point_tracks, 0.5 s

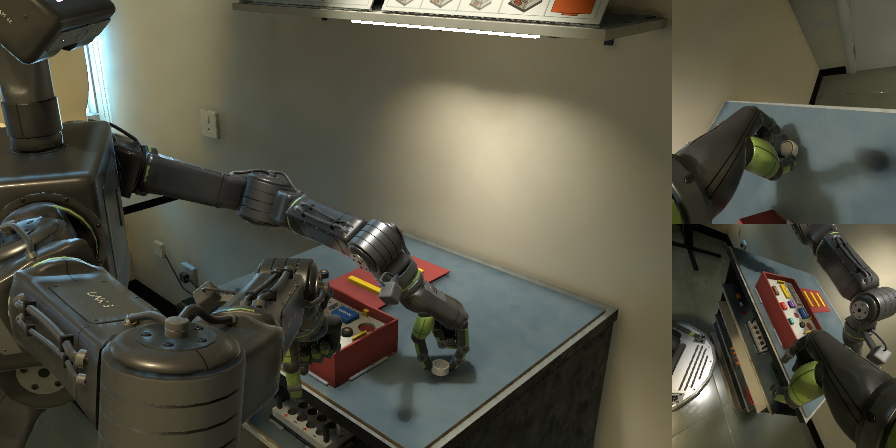R -49 209 895, 2 92 39, 14 -39 91, 24, tips 15 20 124, 15 74 125, 7 44 74, -10 40 66, -22 39 60. L 166 220 1047, 2 93 37, -100 0 4, 12, tips 15 -28 124, 16 -65 125, 6 -43 71, -10 -40 63, -21 -39 57. Base. Camera 640, -2 -92 -38
0: (295.0, 299.4, 0.849)
1: (296.0, 386.9, 0.875)
2: (302.1, 367.5, 0.915)
3: (0.015, 0.020, 0.124)
4: (0.015, 0.074, 0.125)
5: (0.007, 0.044, 0.074)
6: (-0.010, 0.040, 0.066)
7: (-0.022, 0.039, 0.060)
10: (443.0, 294.3, 1.003)
11: (429.7, 361.4, 1.048)
12: (449.8, 361.5, 1.047)
13: (0.015, -0.028, 0.124)
14: (0.016, -0.065, 0.125)
15: (0.006, -0.043, 0.071)
16: (-0.010, -0.040, 0.063)
17: (-0.021, -0.039, 0.057)
base: (0.000, 0.000, 0.000)

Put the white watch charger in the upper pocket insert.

0: (294.6, 299.2, 0.849)
1: (295.7, 386.7, 0.875)
2: (301.7, 367.4, 0.915)
3: (0.015, 0.019, 0.124)
7: (-0.021, 0.039, 0.059)
10: (397.7, 240.1, 1.017)
11: (390.1, 308.6, 1.062)
12: (402.6, 308.6, 1.062)
13: (0.016, -0.040, 0.121)
14: (0.017, -0.053, 0.122)
15: (0.006, -0.044, 0.066)
16: (-0.010, -0.040, 0.058)
17: (-0.021, -0.040, 0.054)
